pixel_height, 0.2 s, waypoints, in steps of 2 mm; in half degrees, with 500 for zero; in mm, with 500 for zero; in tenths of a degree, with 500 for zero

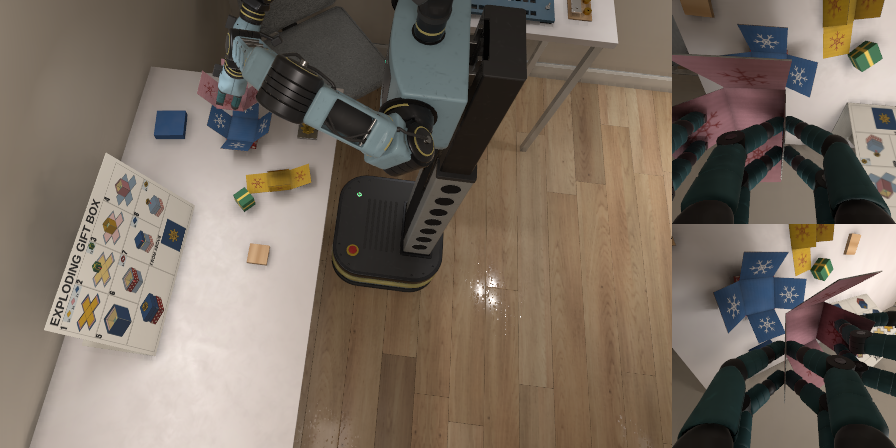R -241 1085 867, -38 79 -49, -7 -55 -83, 0, tips 18 -4 130, 19 7 130, -19 6 130, -19 -5 130. L -252 1079 766, -33 94 4, -7 2 -100, 0, tips 19 5 131, 19 -5 130, -19 -7 131, -19 4 131. Base. Camera 2118, 2 93 37, 100 -2 0

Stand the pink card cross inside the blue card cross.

R233068519517501498500t500512494i500484491m500477485r500519489 L226101520517501498501t500484492i499526482m499515493r500483490 B500500500
